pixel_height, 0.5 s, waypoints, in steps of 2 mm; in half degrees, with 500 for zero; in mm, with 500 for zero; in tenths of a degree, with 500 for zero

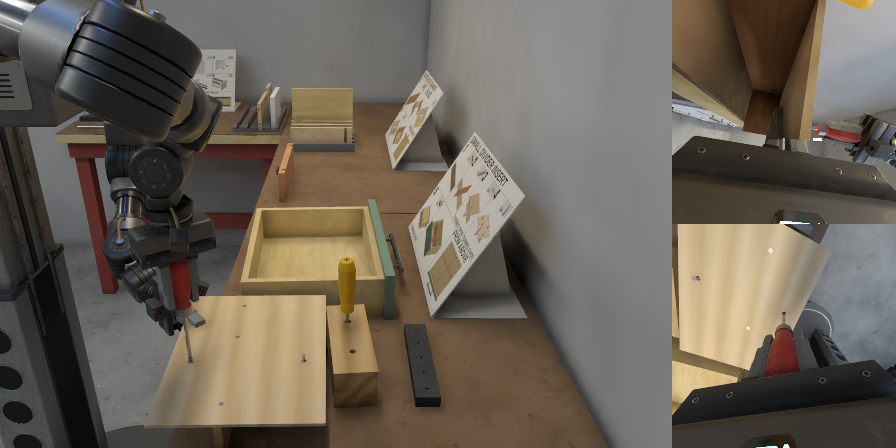R -233 458 724, 1 100 -1, -80 0 -60, 27. L -244 581 827, 67 0 -75, 0 -100 0, 5. Base. Camera 1469, 0 42 91, 100 0 0

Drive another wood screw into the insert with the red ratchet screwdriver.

R183300501501643500473 L197324443500500500495 B500500500
